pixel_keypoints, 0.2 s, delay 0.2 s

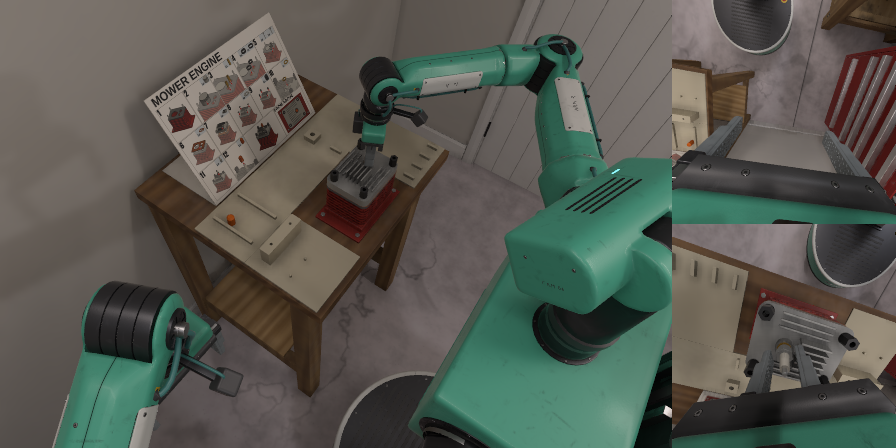R 78 -159 1078, -4 56 83, -12 82 -56, 30. L -200 209 622, -4 55 83, -57 67 -47, 110. Base. Camera 971, 4 -55 -83

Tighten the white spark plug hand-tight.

R539337500534392492531401508 L325689500312797500383676500 B500500500
